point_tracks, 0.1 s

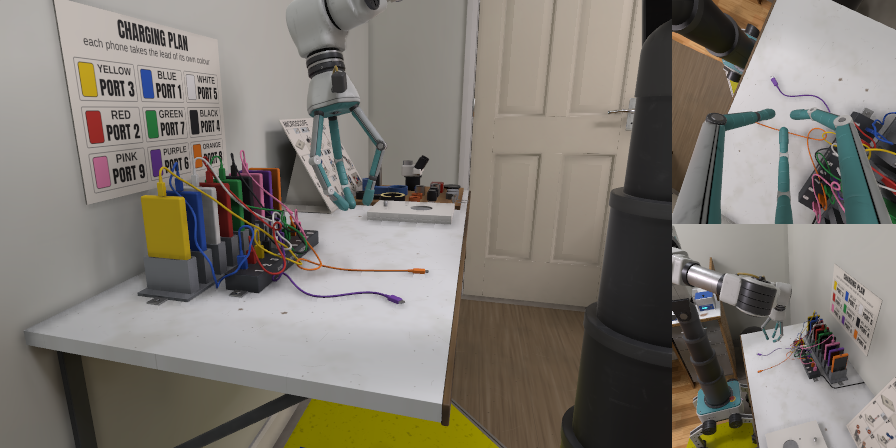R 27 -37 707, 20 98 6, -91 16 38, 26, tips 0 -22 199, 15 9 199, -16 9 200. Base. Camera 286, -2 -97 -25
0: (337.1, 126.6, 0.699)
1: (365.2, 197.7, 0.698)
2: (339.0, 202.9, 0.715)
3: (0.000, -0.022, 0.199)
4: (0.015, 0.009, 0.199)
5: (-0.016, 0.009, 0.200)
base: (0.000, 0.000, 0.000)

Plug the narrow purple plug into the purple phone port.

0: (350.4, 148.0, 0.688)
1: (379.5, 220.2, 0.679)
2: (354.8, 224.9, 0.704)
5: (-0.016, 0.008, 0.199)
